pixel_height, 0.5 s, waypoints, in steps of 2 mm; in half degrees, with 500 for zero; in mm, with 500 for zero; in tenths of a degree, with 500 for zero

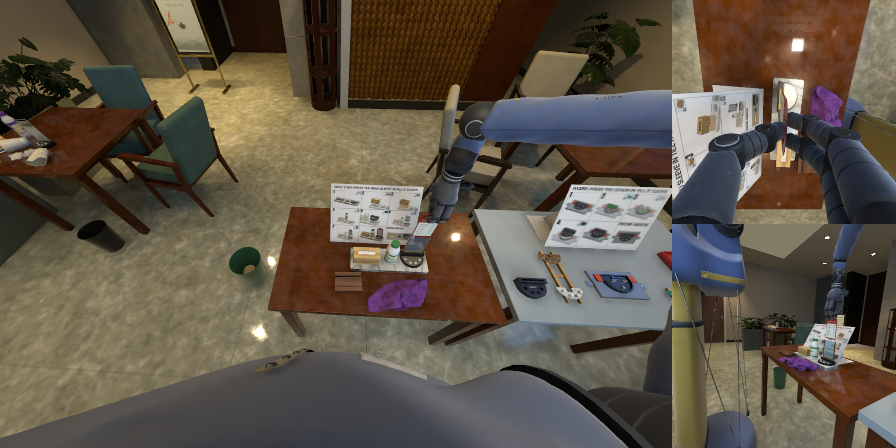R 359 657 524, 0 100 -5, -4 -5 -100, 0, tips 0 -8 176, 15 10 178, -15 10 178. Base. Camera 1741, 0 80 60, 100 0 0

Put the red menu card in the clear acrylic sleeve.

R425226505499500500501t500521489i500484493m500484493
